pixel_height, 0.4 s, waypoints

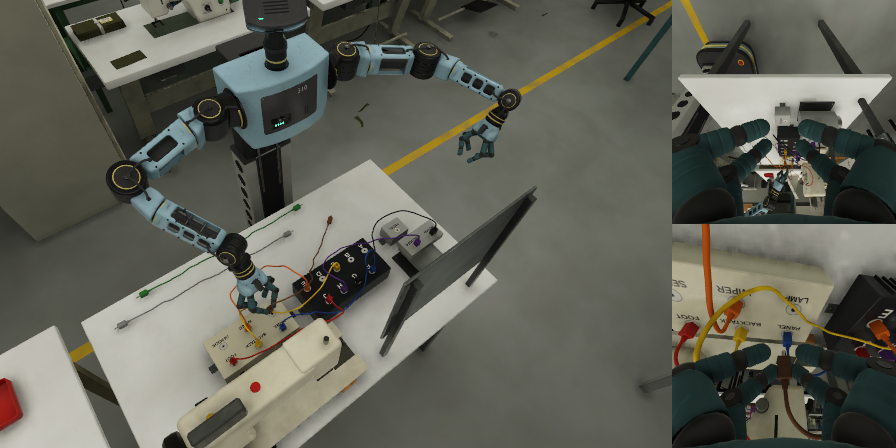R -141 1160 482, 35 87 -33, 68 0 73, 20, tips 19 -19 109, 19 18 108, -19 14 130, -19 -13 129. L 519 1052 1006, -39 87 -31, 61 -1 -79, 24, tips 19 20 109, 19 -20 109, -19 -21 131, -19 21 131. Base. Camera 1306, 5 83 56, 100 -6 0

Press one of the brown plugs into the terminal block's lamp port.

R266312091499500499501i500500501m500484493r500515494 L467155254501500500501t500499500i500500500m500500499r500500500 B500500500
